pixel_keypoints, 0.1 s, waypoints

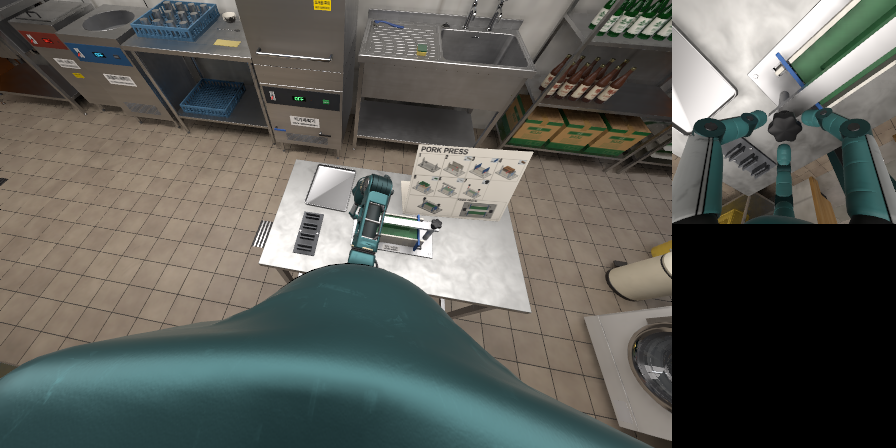R 102 -48 848, 0 48 88, 16 86 -48, 48, tips 0 -32 152, 28 16 152, -28 16 152. Base. Camera 865, 0 -48 -88

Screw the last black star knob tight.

R530450501519469499533490502t500499500i500500500m500501500 B499500500
